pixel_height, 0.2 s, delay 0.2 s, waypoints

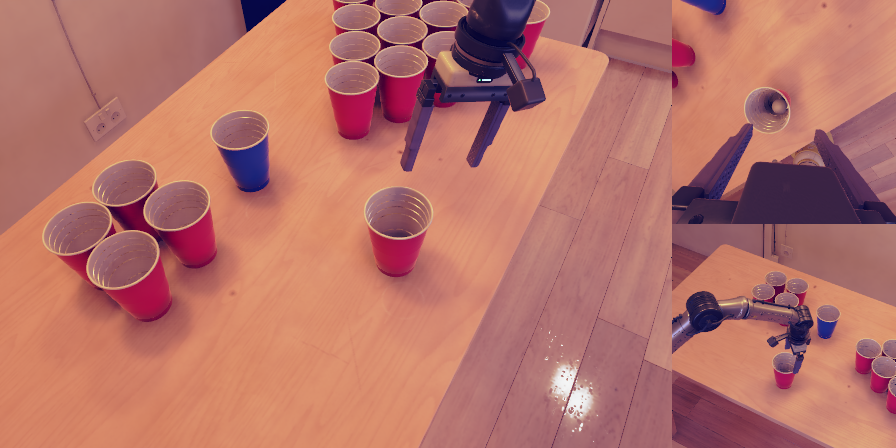R 107 471 476, -20 98 -5, 95 20 23, 80. Camera 674, -4 78 62, 100 5 0

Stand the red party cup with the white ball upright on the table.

done
